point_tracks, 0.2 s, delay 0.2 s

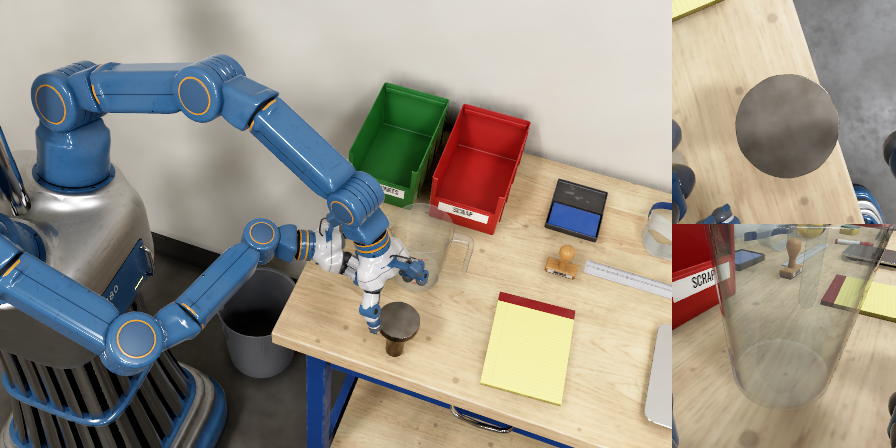R 68 50 1665, 97 7 21, 8 76 -64, 115, tips 0 -72 116, 15 71 117, -15 71 117. L 101 128 1501, 32 77 56, -59 62 -52, 102, tips 0 63 116, 15 -61 118, -15 -61 118. Camera 1404, 2 -63 -78
0: (309.2, 244.4, 1.640)
1: (366.5, 222.2, 1.708)
2: (373.9, 276.6, 1.622)
3: (0.000, -0.072, 0.116)
4: (0.015, 0.071, 0.117)
5: (-0.015, 0.071, 0.117)
10: (372.8, 244.5, 1.434)
11: (373.5, 320.0, 1.469)
12: (412.0, 273.6, 1.533)
13: (0.000, 0.063, 0.116)
14: (0.015, -0.061, 0.118)
15: (-0.015, -0.061, 0.118)

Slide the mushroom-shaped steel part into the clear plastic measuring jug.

0: (311.1, 243.9, 1.647)
1: (369.6, 222.3, 1.711)
2: (374.6, 277.5, 1.626)
4: (0.015, 0.070, 0.117)
5: (-0.015, 0.070, 0.117)
10: (373.1, 247.3, 1.438)
11: (373.8, 322.7, 1.473)
12: (412.3, 276.1, 1.537)
14: (0.015, -0.062, 0.118)
15: (-0.015, -0.062, 0.118)
